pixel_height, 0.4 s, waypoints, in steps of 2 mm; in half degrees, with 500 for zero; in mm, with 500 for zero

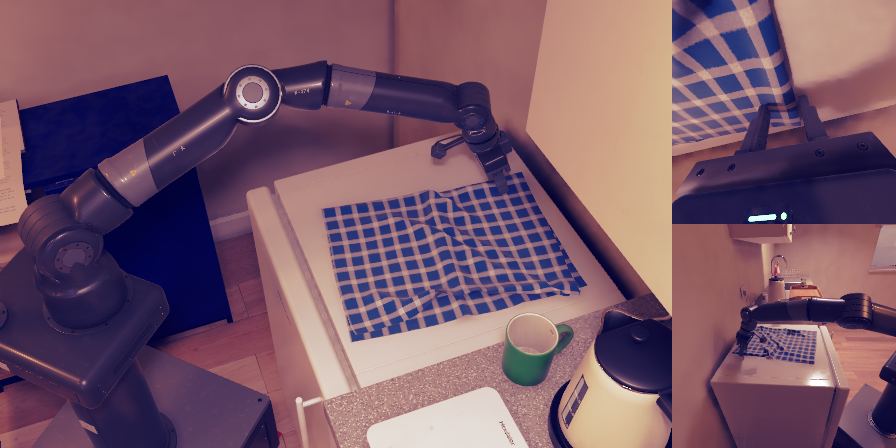R 278 1169 1181, 33 94 7, -25 1 97, 41. Camera 2038, -3 74 68, 100 5 0

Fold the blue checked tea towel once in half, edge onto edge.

R497180433500500501500
